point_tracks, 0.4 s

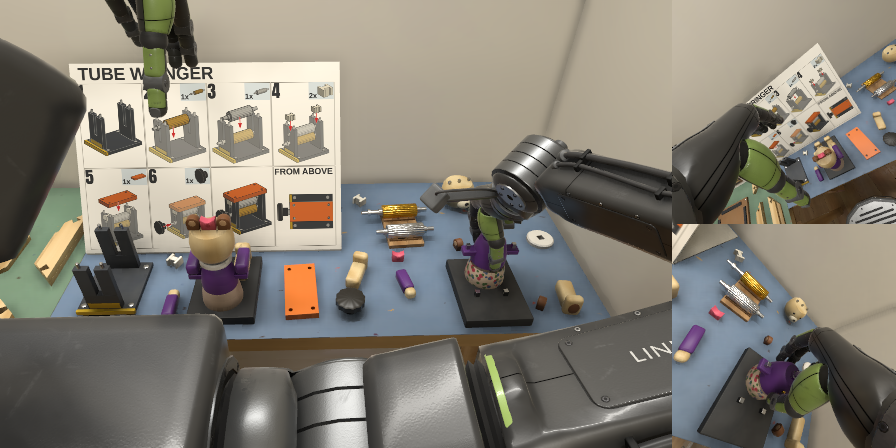R 223 34 719, 17 77 62, -2 -62 78, 42, tips 14 16 124, 24 73 126, 6 73 125, -10 42 56, -22 42 51. L -158 -142 474, 0 78 62, 4 62 -78, 96, tips 15 12 123, 21 -106 124, 4 -106 125, -13 -107 122, -28 -104 102. Camera 546, 0 -78 -62
0: (489.3, 179.0, 0.645)
1: (493.2, 260.9, 0.694)
2: (482.1, 232.9, 0.743)
3: (0.014, 0.016, 0.124)
4: (0.024, 0.073, 0.126)
5: (0.006, 0.073, 0.125)
6: (-0.010, 0.042, 0.056)
7: (-0.022, 0.042, 0.051)
10: (141.5, -66.3, 0.400)
11: (156.4, 102.2, 0.429)
12: (183.7, 55.1, 0.520)
13: (0.015, 0.012, 0.123)
14: (0.021, -0.106, 0.124)
15: (0.004, -0.106, 0.125)
16: (-0.013, -0.107, 0.122)
17: (-0.028, -0.104, 0.102)

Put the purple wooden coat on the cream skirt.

0: (489.2, 182.3, 0.647)
1: (491.5, 260.3, 0.703)
2: (483.1, 238.8, 0.740)
3: (0.017, 0.038, 0.120)
4: (0.023, 0.062, 0.123)
5: (0.006, 0.062, 0.122)
6: (-0.010, 0.042, 0.057)
7: (-0.021, 0.041, 0.051)
10: (141.0, -66.4, 0.399)
11: (156.2, 102.2, 0.429)
12: (183.5, 55.1, 0.520)
